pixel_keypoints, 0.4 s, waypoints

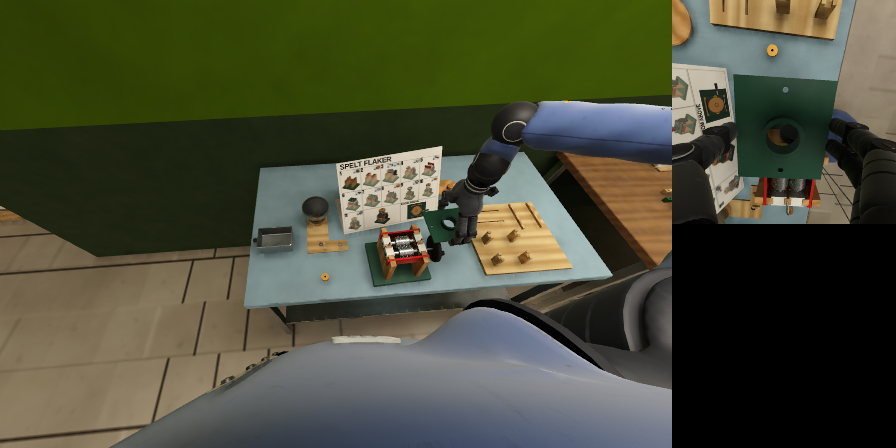R 374 -3 815, 1 54 84, 13 83 -54, 114, tips 0 -70 177, 15 67 178, -15 67 178. Base. Camera 894, -1 -54 -84

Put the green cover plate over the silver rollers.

R583481479567491478578538486t500516501i500487501m500486501 B500500500
